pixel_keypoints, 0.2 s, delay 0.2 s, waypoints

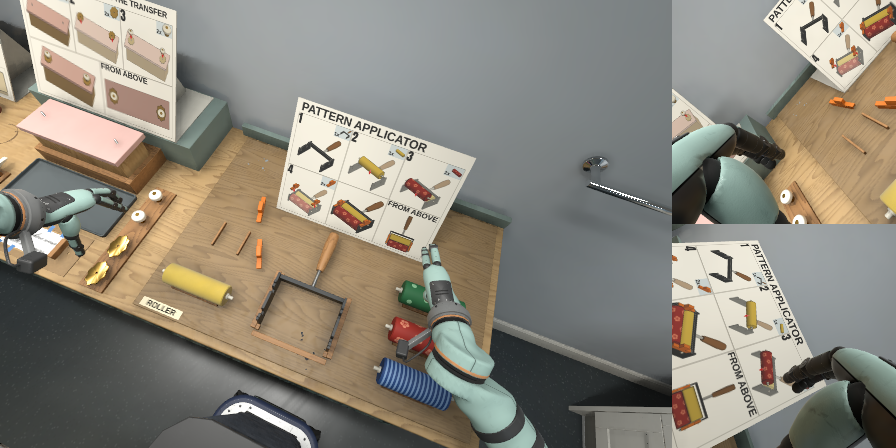R 181 99 629, 18 -1 98, -8 -100 1, 81, tips 13 -9 104, 18 88 105, 3 89 105. L -402 7 555, -11 48 87, -39 78 -48, 81, tips 13 9 104, 18 -87 105, 3 -88 105. Base. Camera 793, 11 -48 -87

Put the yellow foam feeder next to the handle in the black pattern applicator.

R608614547592647522595580550t500512502i500491502m500495500 L268490652283564635316508616t500491502i500503501m500506500 B500501500
